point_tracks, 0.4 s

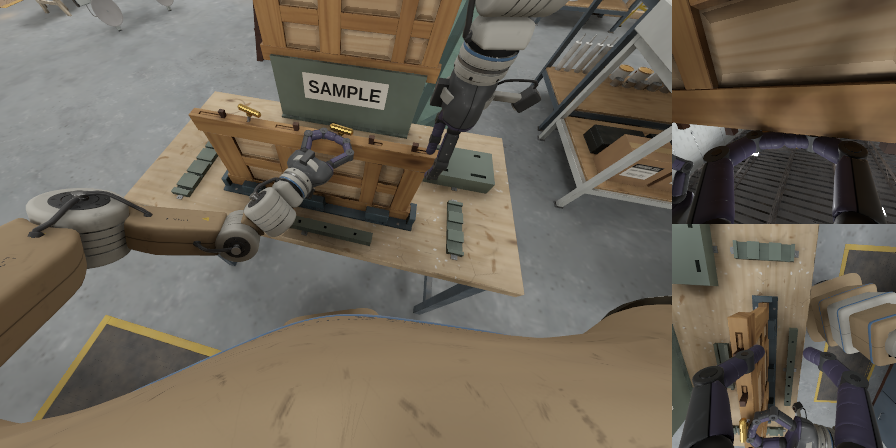R 172 -116 406, -1 47 88, -24 85 -46, 45, tips 0 -31 146, 0 30 146. L 7 -197 490, 51 -75 41, -86 -47 21, 0, tips 0 7 125, 0 -6 124. Base. Camera 612, 0 -48 -88
0: (464.5, 93.8, 0.300)
1: (431.0, 146.5, 0.421)
2: (429.5, 172.3, 0.391)
3: (0.000, -0.031, 0.146)
4: (0.000, 0.030, 0.146)
10: (307.0, 168.7, 0.441)
11: (334.1, 131.1, 0.492)
12: (341.9, 134.6, 0.488)
13: (0.000, 0.007, 0.125)
14: (0.000, -0.006, 0.124)
base: (0.000, 0.000, 0.000)

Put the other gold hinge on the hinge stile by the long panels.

0: (464.6, 93.7, 0.300)
1: (431.1, 146.5, 0.421)
2: (429.6, 172.3, 0.391)
4: (0.000, 0.031, 0.146)
10: (296.7, 175.1, 0.417)
11: (323.9, 133.7, 0.470)
12: (336.8, 139.6, 0.463)
13: (0.000, 0.017, 0.131)
14: (0.000, -0.016, 0.131)
